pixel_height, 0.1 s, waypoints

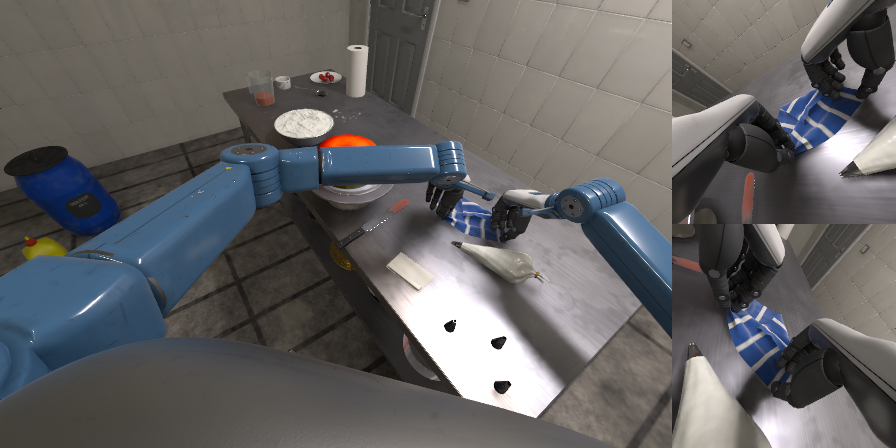R 512 631 534, 0 100 0, 0 0 100, 27, tips 21 42 177, 30 91 178, 6 91 178, -18 92 172, -39 95 155. L 345 612 598, 0 100 0, -61 -1 -79, 0, tips 22 -58 177, 30 -75 179, 6 -70 178, -18 -70 173, -39 -73 155. Camera 652, 0 75 67, 100 0 0

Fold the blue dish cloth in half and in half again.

R500230018500500500495t500503500i500496500m500497500r500497500l500496500 L443211039500500500500t503473489i498517493m501507496r500499500l500499500
